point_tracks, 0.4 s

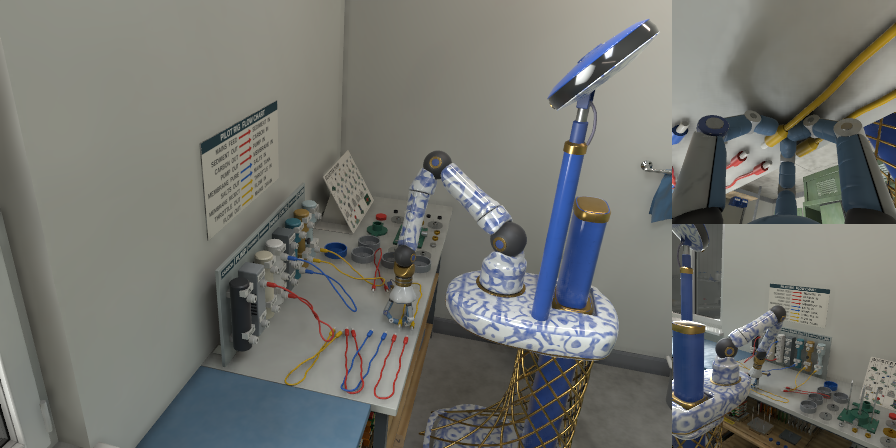R 230 351 1982, -1 97 25, 100 4 -9, 8, tips 0 -16 132, 7 8 129, -5 8 130. Base. Camera 1158, 2 -90 -43
0: (402.2, 291.0, 1.952)
1: (396.6, 323.1, 1.983)
2: (404.7, 323.5, 1.980)
3: (0.000, -0.016, 0.132)
4: (0.007, 0.008, 0.129)
5: (-0.005, 0.008, 0.130)
base: (0.000, 0.000, 0.000)

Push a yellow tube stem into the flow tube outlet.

0: (402.5, 286.7, 1.945)
1: (398.1, 319.0, 1.975)
2: (403.9, 319.3, 1.973)
3: (0.000, 0.002, 0.120)
4: (-0.009, -0.005, 0.114)
5: (0.010, -0.006, 0.113)
